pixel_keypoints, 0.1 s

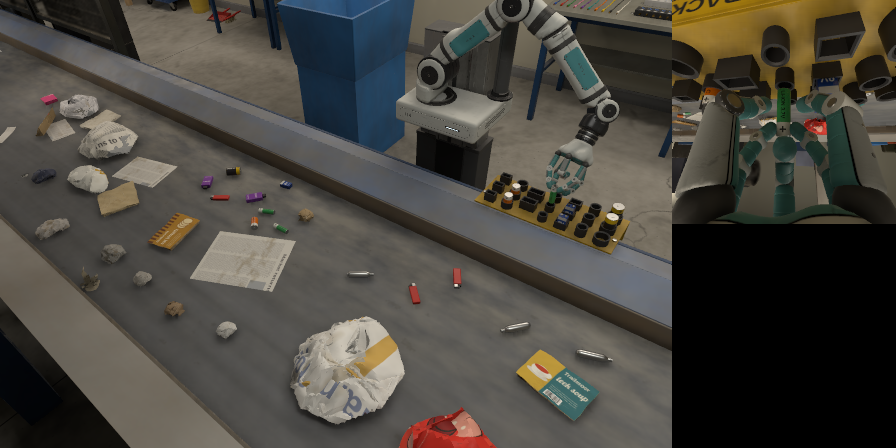R 676 -115 1492, -44 87 22, -13 18 -97, 32, tips 0 -37 147, 35 -11 147, 10 10 148, 13 -17 93, -14 -6 149. Base. Camera 1189, -8 -74 -66

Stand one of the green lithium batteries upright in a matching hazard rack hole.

R740392503716443496720444506t500500500i500500500m493495496r500500500l508505496 B500500500
